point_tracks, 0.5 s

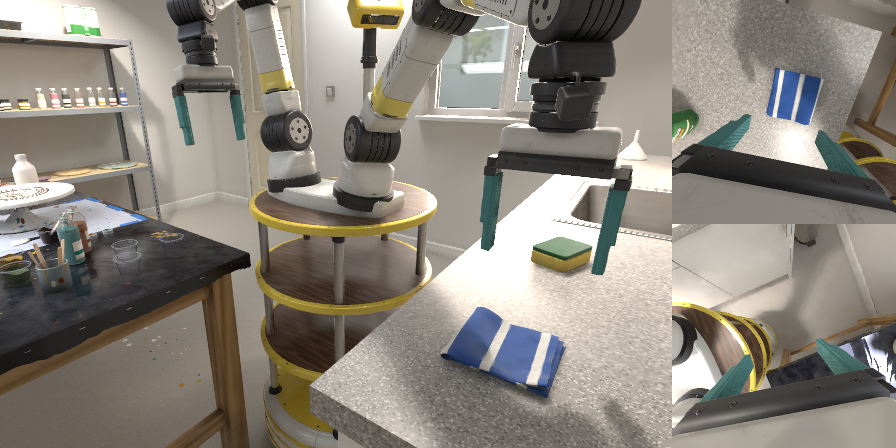R -260 -189 851, 13 97 20, -73 23 -64, 108. L 245 31 472, 1 95 33, -80 -19 57, 110. Camera 1224, -1 -94 -33
0: (204.3, 78.1, 0.827)
1: (241.2, 133.5, 0.892)
2: (186.3, 138.6, 0.810)
10: (556.0, 147.9, 0.432)
11: (484.0, 237.4, 0.509)
12: (603.3, 261.7, 0.434)

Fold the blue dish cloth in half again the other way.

0: (204.4, 78.1, 0.827)
1: (241.2, 133.6, 0.892)
2: (186.3, 138.6, 0.810)
10: (555.6, 147.2, 0.433)
11: (483.3, 236.3, 0.509)
12: (602.2, 260.9, 0.435)
